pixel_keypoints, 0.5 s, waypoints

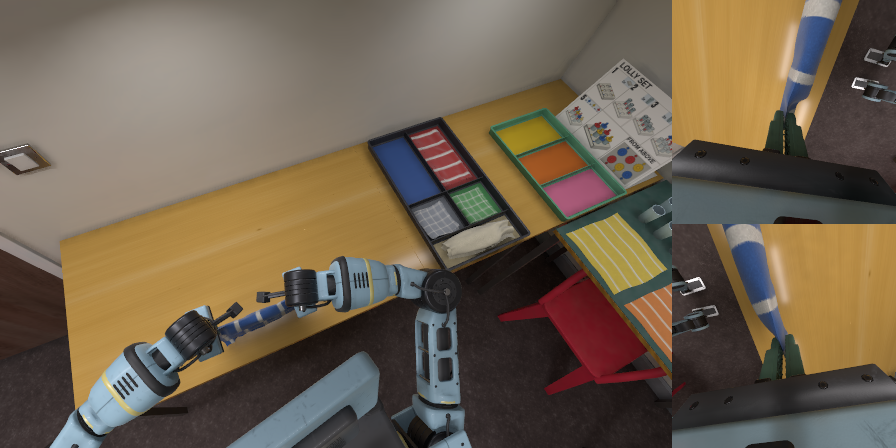R -100 190 923, -13 27 95, -39 -90 20, 6. L -307 270 870, -13 27 96, 38 90 -20, 4. Base. Camera 1943, 4 -46 -89

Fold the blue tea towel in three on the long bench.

R475610451473618459471608457 L374675450386673458383664456
